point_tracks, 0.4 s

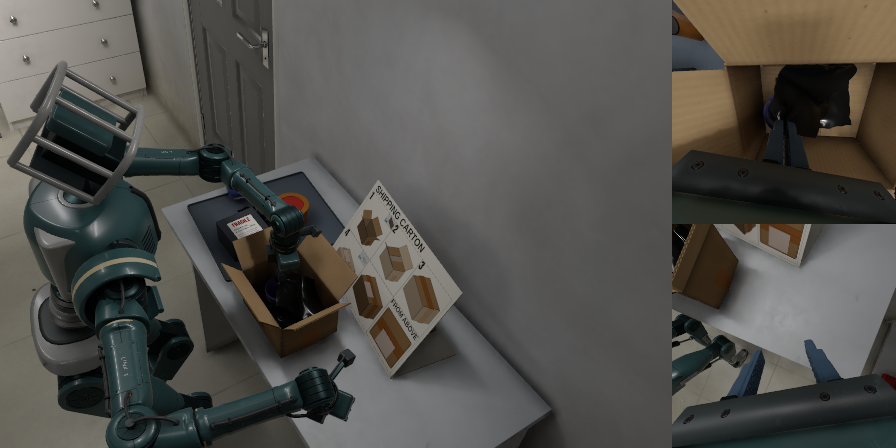R -13 367 1264, 11 38 92, 92 31 -25, 56. L -141 130 1591, -14 65 74, 30 74 -60, 5. Base. Camera 1327, 5 -72 -70
0: (320.5, 395.1, 1.154)
1: (311.5, 395.6, 1.273)
2: (345.7, 410.0, 1.254)
10: (283.8, 244.1, 1.502)
11: (281.5, 277.3, 1.584)
12: (279.1, 269.7, 1.598)
base: (0.000, 0.000, 0.000)

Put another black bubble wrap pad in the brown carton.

0: (320.5, 395.1, 1.154)
1: (311.5, 395.6, 1.273)
2: (345.6, 410.0, 1.254)
10: (282.5, 250.9, 1.516)
11: (280.1, 283.3, 1.601)
12: (274.7, 266.7, 1.625)
